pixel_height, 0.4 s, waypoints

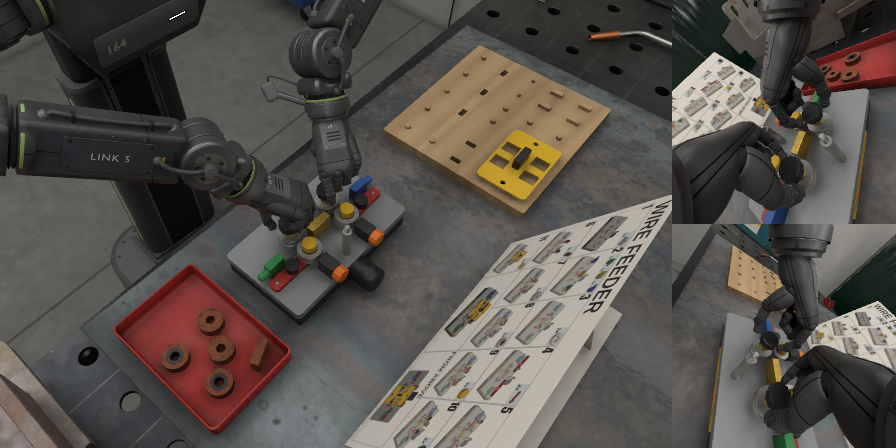R -71 678 481, -2 100 -1, 99 2 15, 23, tips 12 14 104, 12 64 105, 5 36 61, -8 34 52, -18 32 48. L -15 677 545, -1 100 1, -24 -1 97, 22, tips 14 -15 104, 13 -63 105, 6 -37 54, -8 -33 50, -18 -33 45. Base. Camera 778, 0 82 58, 100 0 0

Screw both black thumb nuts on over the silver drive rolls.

R289222101502400499493t500505500i500495500m500501502r500499503l500500501 L326188101500399499493t499495500i500504500m500500508r500499506l500500505 B500500500
